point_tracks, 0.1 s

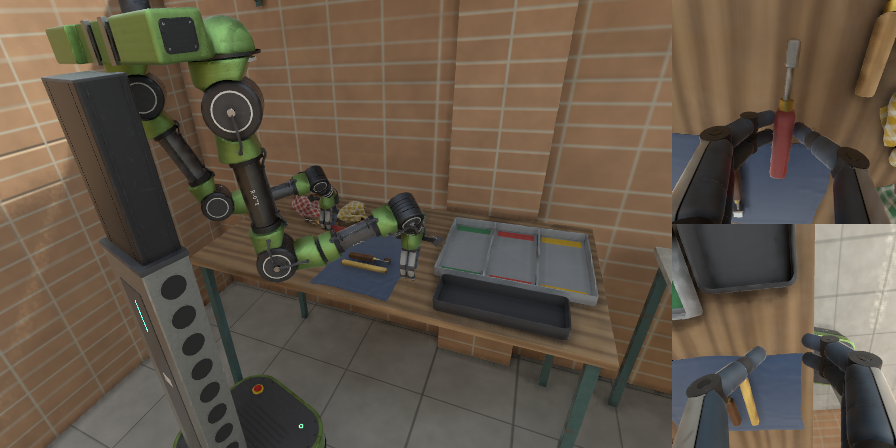R 222 134 1116, 8 88 47, -43 45 -78, 39, tips 0 -29 146, 12 28 146, -12 27 146. L -19 7 1492, 8 88 47, 45 -46 77, 17, tips 0 17 145, 12 -17 146, -12 -17 146. Base. Camera 771, -8 -88 -47
0: (411.4, 233.1, 1.060)
1: (413.3, 263.2, 1.139)
2: (407.8, 274.1, 1.093)
3: (0.000, -0.029, 0.146)
4: (0.012, 0.028, 0.146)
5: (-0.012, 0.027, 0.146)
10: (327.3, 197.1, 1.436)
11: (332.2, 222.7, 1.506)
12: (327.9, 227.0, 1.478)
13: (0.000, 0.017, 0.145)
14: (0.012, -0.017, 0.146)
15: (-0.012, -0.017, 0.146)
base: (0.000, 0.000, 0.000)

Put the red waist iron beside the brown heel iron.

0: (411.4, 233.1, 1.061)
1: (413.4, 263.2, 1.140)
2: (407.8, 274.1, 1.093)
3: (0.000, -0.028, 0.146)
10: (335.2, 201.0, 1.396)
11: (339.0, 228.1, 1.460)
12: (336.5, 230.8, 1.444)
13: (0.000, 0.003, 0.140)
14: (0.012, -0.005, 0.143)
15: (-0.012, -0.006, 0.143)
